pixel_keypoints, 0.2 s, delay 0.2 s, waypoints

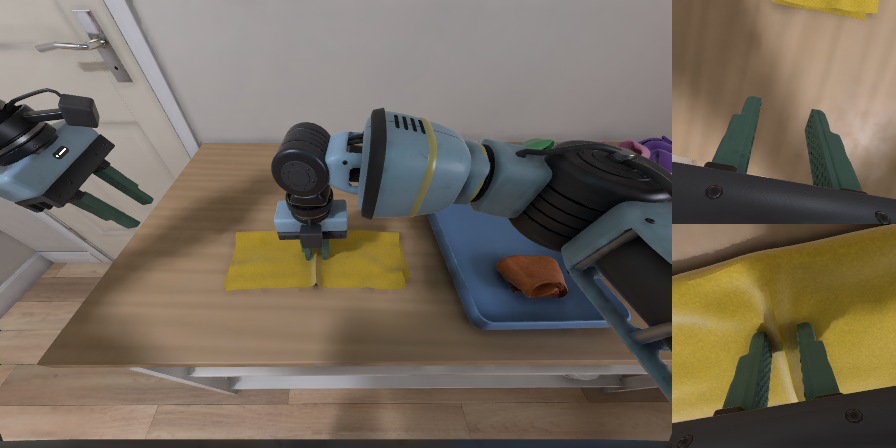R -38 57 439, 1 66 75, 100 -2 1, 21. L -317 -23 353, 26 53 81, 0 83 -55, 36. Base. Head 0 49. Camera 1141, 0 -66 -75

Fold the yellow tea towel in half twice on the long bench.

R474477503467542501492541503 L197385498290498499308456499 B500500500 E496499
